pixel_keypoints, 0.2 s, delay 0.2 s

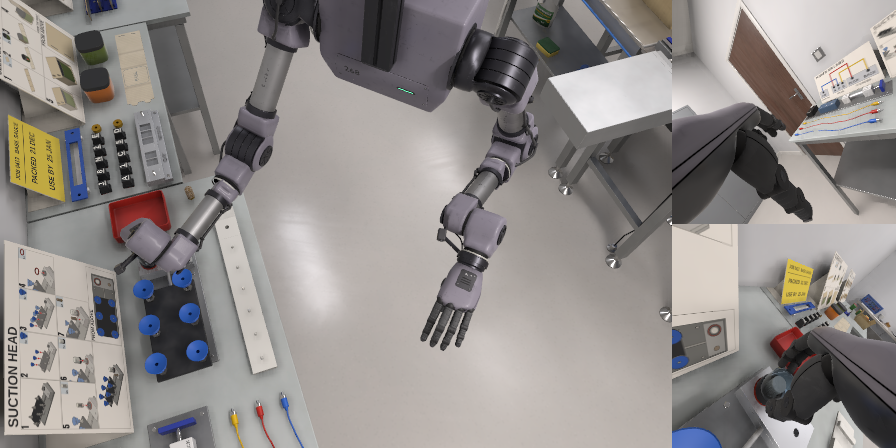R -484 74 1351, 0 50 87, -66 -65 38, 48, tips 15 15 124, 23 78 125, 5 78 125, -12 42 58, -28 40 52. L 212 208 1136, -24 82 52, 39 -41 82, 96, tips 15 12 123, 26 -105 124, 5 -106 125, -16 -106 122, -40 -102 103. Base. Camera 1306, 1 -50 -87

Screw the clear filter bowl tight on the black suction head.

R293507501323542510293543491t500498500i501502500m500503500r500498507l500497507 L619580500 B500500500
